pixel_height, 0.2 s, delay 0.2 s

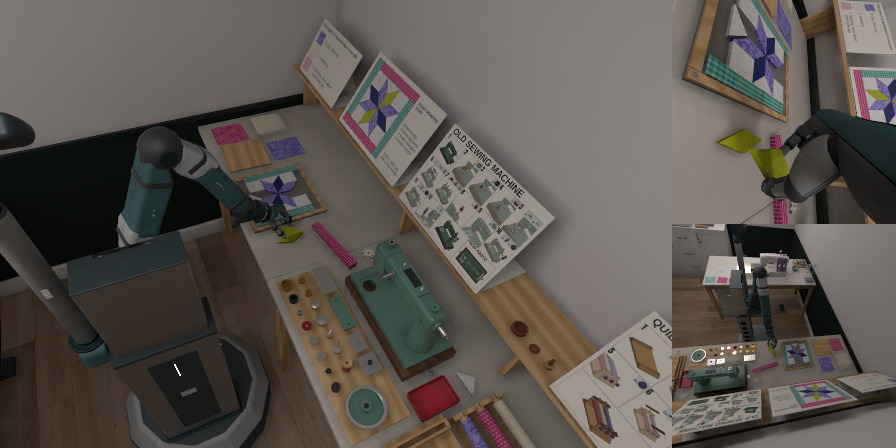R -94 1147 968, 47 87 -16, 32 0 95, 23, tips 15 20 125, 15 73 126, 7 44 68. Base. Camera 1247, 5 75 66, 100 -7 0

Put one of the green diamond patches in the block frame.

R286229100500500500485t500505499i500496499m500500500 B621500501
